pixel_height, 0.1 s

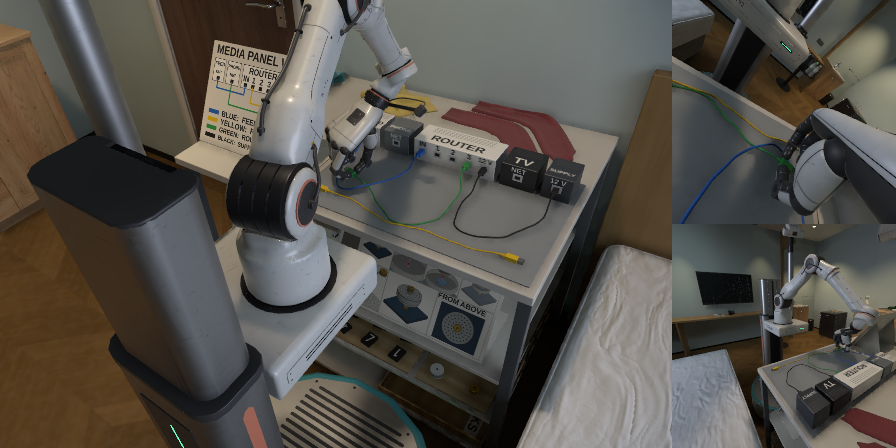R -18 767 1099, -12 99 9, -79 -4 -61, 1, tips 24 50 155, 26 82 157, 10 62 95, -14 59 84, -31 57 77. Base. Camera 797, -5 65 76, 100 8 0

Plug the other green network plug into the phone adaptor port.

R350172035500500500499t501502499i501497499m500500501r500500500l500500500 B500500500
